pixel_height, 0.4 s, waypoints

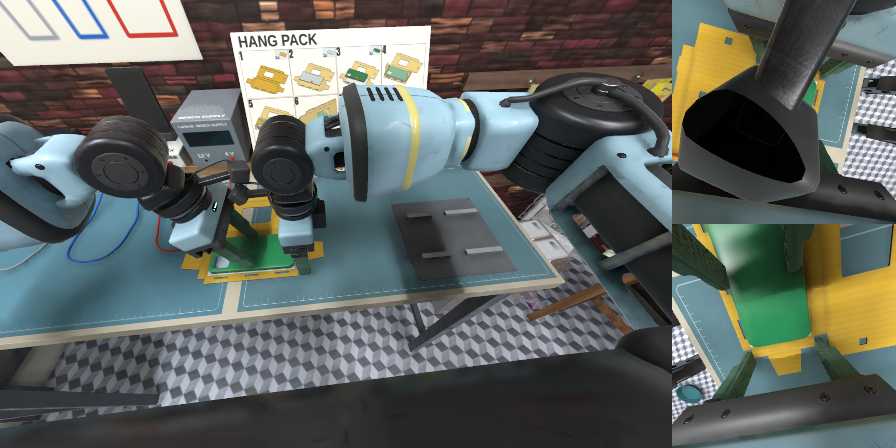R -61 369 231, 0 100 0, -10 0 99, 82. L -160 346 219, 34 94 3, 11 0 -99, 50. Base. Head -6 52. Camera 381, 0 79 62, 100 0 0

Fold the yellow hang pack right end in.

R308247011500500500498 L247245036500500501500 B500500500 E499499
